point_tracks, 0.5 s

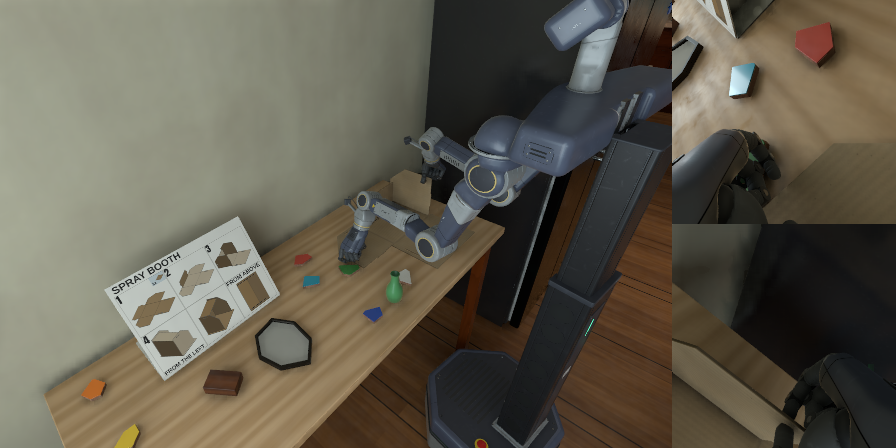R 361 -161 1531, -16 86 48, 61 -30 73, 0, tips 18 37 104, 20 52 101, 6 46 61, -10 43 57, -22 42 52. L 69 123 1403, 24 69 68, 75 -58 32, 24, tips 16 -19 106, 17 -74 108, 6 -43 74, -10 -40 66, -22 -39 59. Base. Camera 946, -7 -80 -59
0: (432.8, 155.1, 1.473)
1: (423.2, 183.7, 1.524)
2: (425.3, 182.6, 1.539)
3: (0.018, 0.037, 0.104)
4: (0.020, 0.052, 0.101)
5: (0.006, 0.046, 0.061)
6: (-0.010, 0.043, 0.057)
7: (-0.022, 0.042, 0.052)
10: (346.6, 234.4, 1.321)
11: (358.0, 252.4, 1.410)
12: (349.2, 259.7, 1.396)
13: (0.016, -0.019, 0.106)
14: (0.017, -0.074, 0.108)
15: (0.006, -0.043, 0.074)
16: (-0.010, -0.040, 0.066)
17: (-0.022, -0.039, 0.059)
base: (0.000, 0.000, 0.000)

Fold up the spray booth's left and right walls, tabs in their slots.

0: (431.5, 158.7, 1.481)
1: (422.5, 187.2, 1.531)
2: (424.6, 186.1, 1.546)
3: (0.020, 0.052, 0.096)
4: (0.022, 0.043, 0.099)
5: (0.006, 0.045, 0.063)
10: (346.2, 235.5, 1.326)
11: (357.5, 253.4, 1.416)
12: (348.7, 260.7, 1.401)
16: (-0.010, -0.041, 0.066)
17: (-0.022, -0.040, 0.059)
